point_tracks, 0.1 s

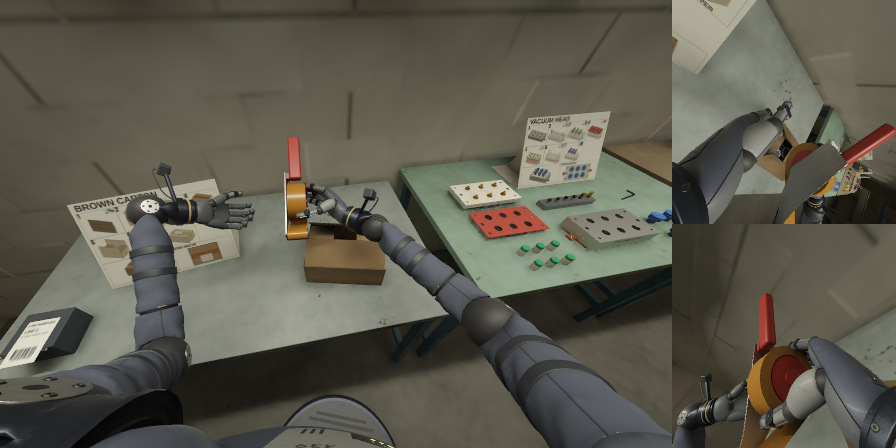R -100 -64 640, -99 7 -10, -12 -73 67, 96, tips 16 -10 123, 21 109 122, 3 107 125, -13 105 122, -28 102 103. L -233 -55 630, 98 -14 14, 11 -15 -98, 0, tips 64 -95 80, 24 -81 105, 5 -84 111, -14 -78 106, -31 -69 91. Base. Head 9 47. Camera 1512, 0 -68 -73
0: (341.7, 198.0, 0.652)
1: (299.6, 215.1, 0.601)
2: (299.1, 187.3, 0.679)
3: (0.016, -0.010, 0.123)
4: (0.021, 0.109, 0.122)
5: (0.003, 0.107, 0.125)
6: (-0.013, 0.105, 0.122)
7: (-0.028, 0.102, 0.103)
10: (204.5, 209.1, 0.613)
11: (249.6, 202.3, 0.620)
12: (251.4, 204.0, 0.640)
13: (0.064, -0.095, 0.080)
14: (0.024, -0.081, 0.105)
15: (0.005, -0.084, 0.111)
16: (-0.014, -0.078, 0.106)
17: (-0.031, -0.069, 0.091)
base: (0.000, 0.000, 0.000)
head: (0.158, 0.821)

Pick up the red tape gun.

0: (342.6, 197.9, 0.654)
1: (300.7, 213.8, 0.606)
2: (300.1, 188.0, 0.678)
3: (0.013, 0.016, 0.125)
4: (0.019, 0.078, 0.128)
5: (0.006, 0.090, 0.126)
6: (-0.010, 0.092, 0.124)
7: (-0.028, 0.102, 0.104)
10: (205.6, 208.8, 0.616)
11: (250.6, 202.1, 0.622)
12: (252.3, 203.8, 0.642)
14: (0.024, -0.080, 0.105)
base: (-0.013, 0.000, 0.033)
